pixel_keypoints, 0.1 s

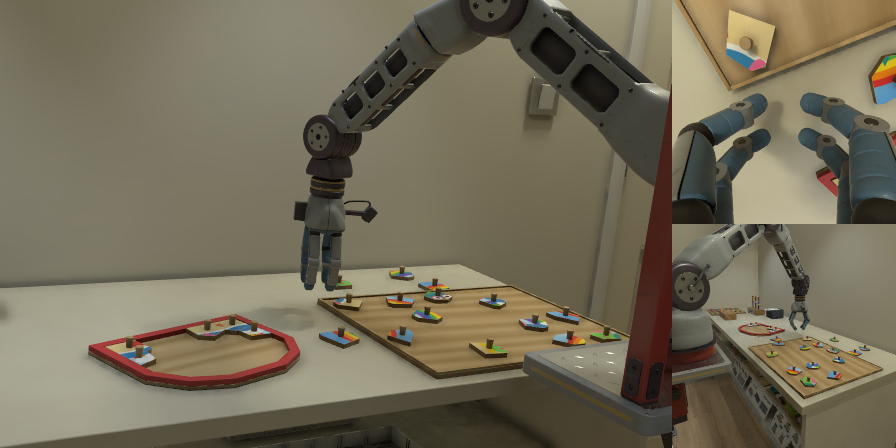R -31 96 1570, -10 97 21, 16 22 -96, 28, tips 19 -22 147, 18 22 146, -18 21 147, -18 -21 147. Camera 478, 9 -98 -20

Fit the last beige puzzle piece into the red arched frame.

R505480520497573519501583520t500500500i500500500m500500500r500500500
